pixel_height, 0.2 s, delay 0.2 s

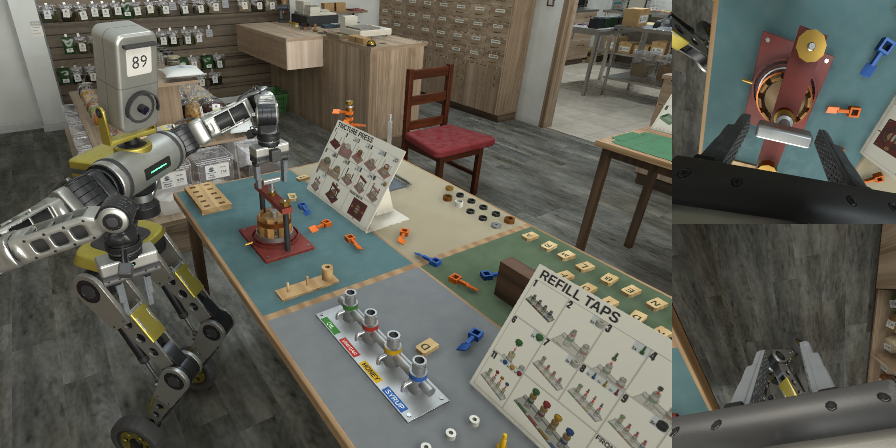R -417 635 818, 0 100 0, -82 0 -57, 38. L -199 603 1379, 0 100 0, 82 0 57, 78. Base. Camera 817, 0 48 88, 100 0 0

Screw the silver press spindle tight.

R137301182 L270180214500401500500
